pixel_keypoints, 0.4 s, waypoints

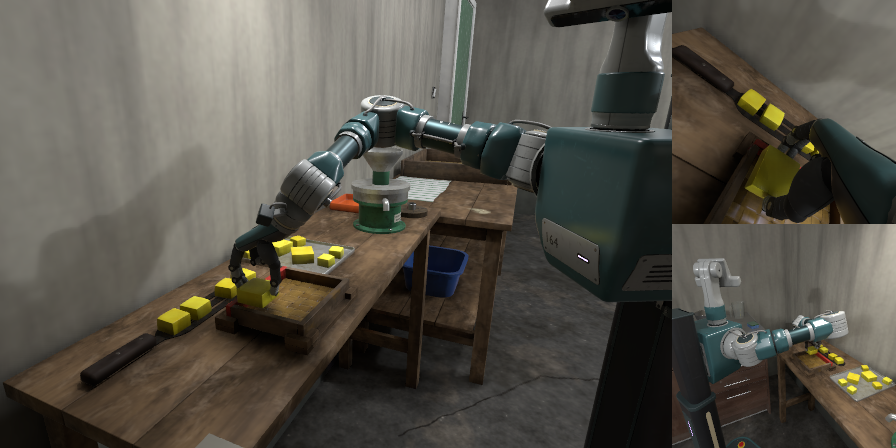R -150 114 769, -1 96 29, -91 -13 40, 55, tips 15 8 125, 23 78 126, 6 78 125, -10 41 61, -21 40 55. Base. Camera 418, 0 -95 -30

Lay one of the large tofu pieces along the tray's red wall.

R424510498435604510409591500t500505500i500498500m500498500r500500500l500499500
